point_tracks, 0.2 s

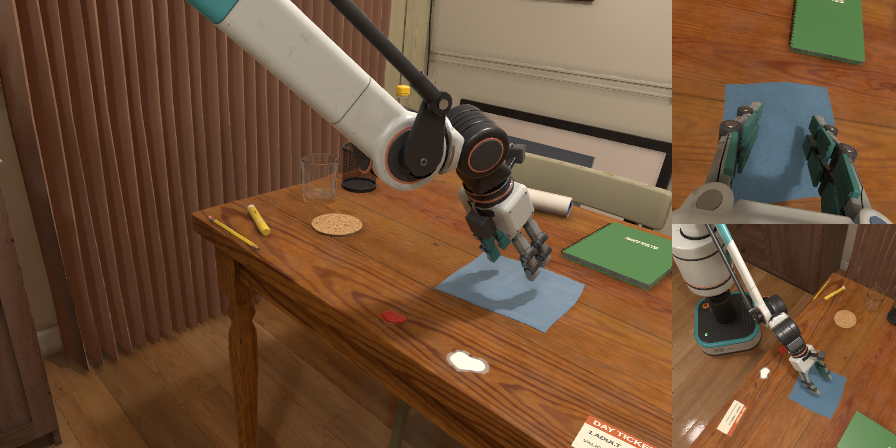R 281 46 852, 45 59 67, 61 35 -71, 60. Camera 1197, 3 -91 -41
0: (496.1, 205.0, 0.772)
1: (494.2, 242.7, 0.881)
2: (537.7, 262.6, 0.823)

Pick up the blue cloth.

0: (497.9, 214.2, 0.783)
1: (496.0, 250.2, 0.892)
2: (539.0, 270.2, 0.835)
